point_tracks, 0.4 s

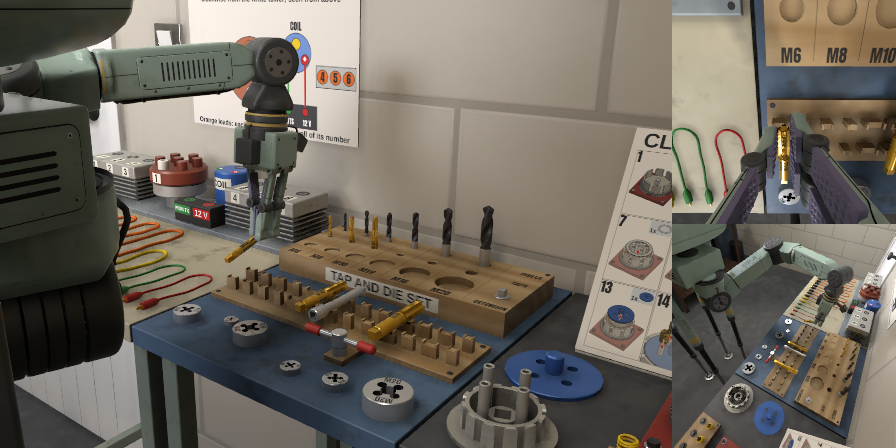R -113 3 1062, -7 97 23, 79 19 -59, 11. Base. Camera 416, 1 -95 -30
0: (264.4, 146.9, 1.035)
1: (253.6, 223.2, 1.071)
2: (268.2, 227.2, 1.053)
base: (0.000, 0.000, 0.000)

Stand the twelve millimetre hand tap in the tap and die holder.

0: (288.2, 129.7, 0.998)
1: (295.7, 203.5, 1.058)
2: (305.7, 205.7, 1.047)
